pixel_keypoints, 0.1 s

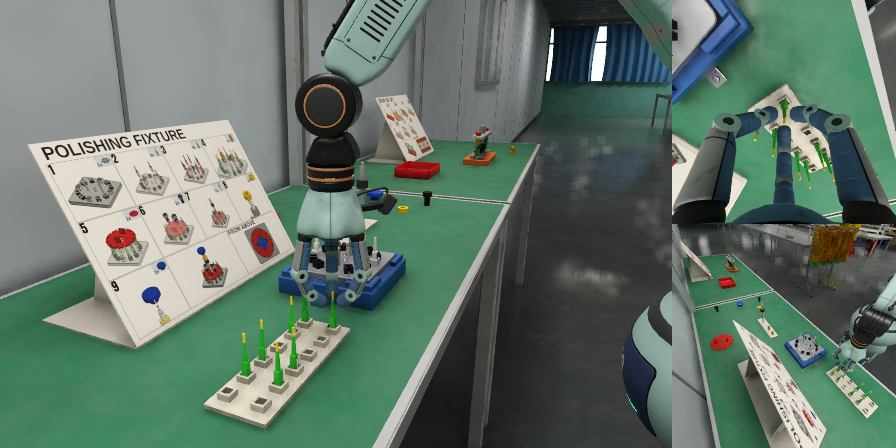R -6 96 668, 1 96 29, 0 29 -96, 17, tips 0 -17 146, 14 8 146, -15 9 146. Base. Camera 347, 0 -96 -29

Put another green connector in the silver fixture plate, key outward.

R494483505495603501495618507t500500500i500500500m500499500
